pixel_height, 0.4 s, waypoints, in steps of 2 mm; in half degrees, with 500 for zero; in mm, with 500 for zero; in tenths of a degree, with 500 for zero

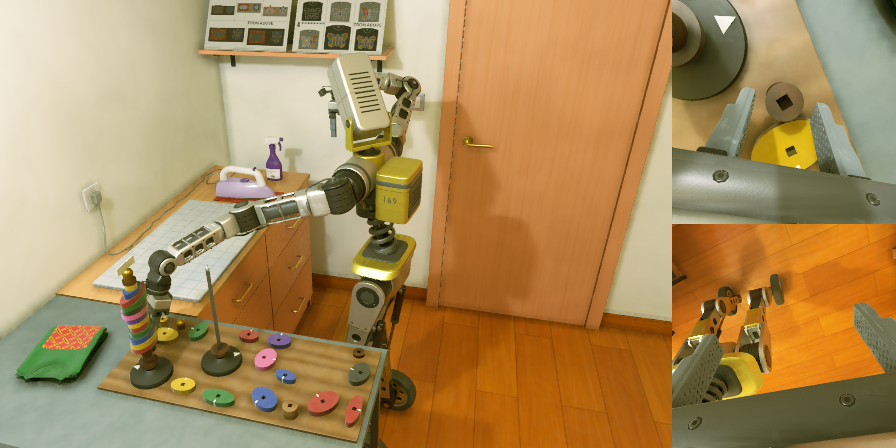R 5 638 1974, 0 100 0, 41 0 91, 110. L -559 972 1195, -30 93 -23, -62 0 78, 48. Base. Camera 1894, -1 47 88, 100 2 0

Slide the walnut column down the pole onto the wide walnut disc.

R339128628 L147331455500500500500 B500500500
